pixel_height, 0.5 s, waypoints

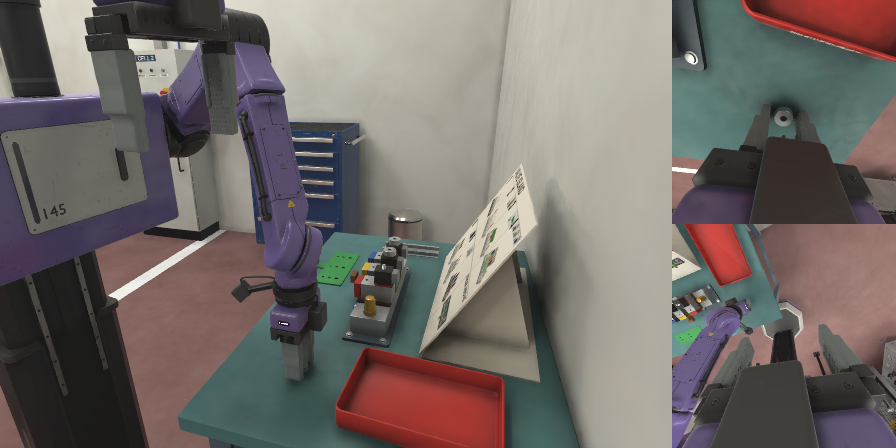R -138 44 369, 0 100 0, -47 0 -88, 94. L -68 450 549, 0 100 0, -30 0 -95, 38. Base. Camera 468, -1 35 94, 100 2 0

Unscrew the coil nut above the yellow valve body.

R182127424500500500500 L298350042500506500500 B500500500
